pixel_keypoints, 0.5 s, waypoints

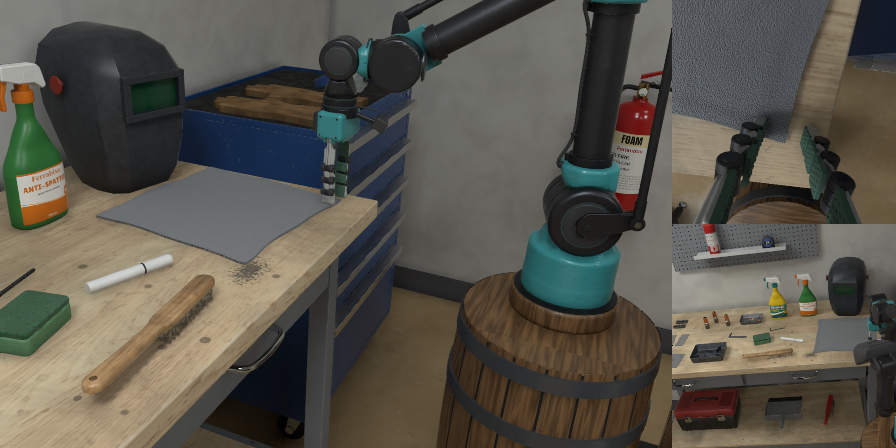R -2 -65 1252, -5 92 40, 46 -33 82, 39. Camera 1370, 5 -91 -41

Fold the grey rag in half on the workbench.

R498364493492457504499450485
